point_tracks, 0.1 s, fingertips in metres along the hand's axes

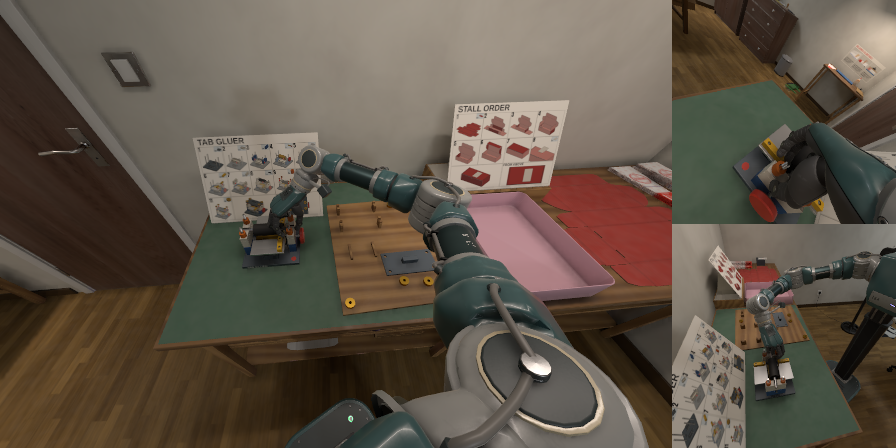R -142 16 679, -1 73 68, -91 28 -31, 33, tips 15 23 125, 24 71 126, 6 71 125, -10 42 62, -21 40 57. Base. Head -30 47. Camera 620, 0 -68 -73
0: (282.1, 196.0, 0.597)
1: (296.7, 225.7, 0.687)
2: (279.7, 230.8, 0.671)
3 thumb: (0.015, 0.023, 0.125)
4 index: (0.024, 0.071, 0.126)
5 middle: (0.006, 0.071, 0.125)
6 ring: (-0.010, 0.042, 0.062)
7 little: (-0.021, 0.040, 0.057)
base: (0.000, 0.000, 0.000)
head: (-0.527, 0.820)

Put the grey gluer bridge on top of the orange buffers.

0: (282.0, 195.1, 0.595)
1: (296.6, 225.0, 0.685)
2: (279.4, 230.1, 0.668)
3 thumb: (0.015, 0.022, 0.125)
4 index: (0.023, 0.071, 0.126)
6 ring: (-0.010, 0.042, 0.064)
7 little: (-0.021, 0.040, 0.058)
